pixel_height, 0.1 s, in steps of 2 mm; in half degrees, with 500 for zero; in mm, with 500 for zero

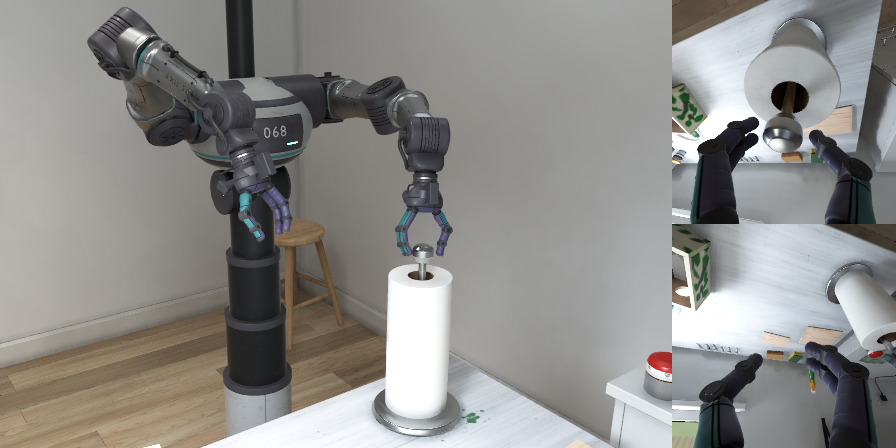R -89 317 937, 36 88 -31, 58 6 81, 35, tips 0 -23 96, 8 22 96, -8 23 97. L 134 380 1032, -2 94 -34, 97 11 24, 41, tips 0 27 96, 8 -26 97, -8 -26 97. Camera 1422, 0 31 95, 100 0 0

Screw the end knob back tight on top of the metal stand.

Ri500500500m500500500 L422248521500500500492t500495500i500505500m500505500
